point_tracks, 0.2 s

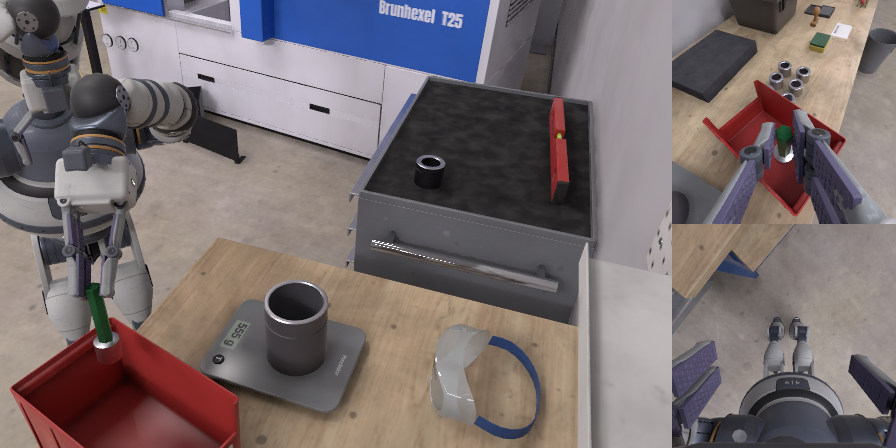R -444 -115 970, -3 81 58, -90 23 -37, 120. L -281 68 668, 7 96 -25, -99 5 -11, 17. Camera 698, 3 -81 -58
0: (52.6, 86.8, 0.900)
1: (114.2, 146.9, 0.996)
2: (25.1, 162.5, 0.944)
10: (96.2, 183.3, 0.698)
11: (76.0, 282.3, 0.666)
12: (109.5, 280.5, 0.670)

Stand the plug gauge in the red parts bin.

0: (52.8, 86.9, 0.900)
1: (114.3, 147.0, 0.996)
2: (25.3, 162.6, 0.944)
10: (98.8, 204.4, 0.704)
11: (87.2, 303.5, 0.675)
12: (104.9, 302.5, 0.678)
